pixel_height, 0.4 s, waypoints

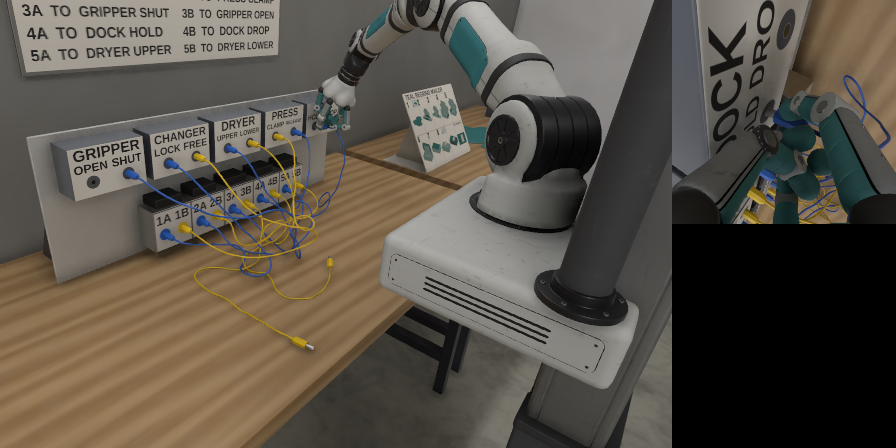R -10 357 1349, -39 90 20, 18 28 -94, 30, tips 0 29 98, 10 -6 145, 16 22 108, -4 13 145, 15 5 119. Base. Camera 593, 4 45 89, 100 -9 0

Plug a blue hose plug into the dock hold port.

R319123235501500501485t500499502i482508487m500500500r508481487l501501498 B500500500
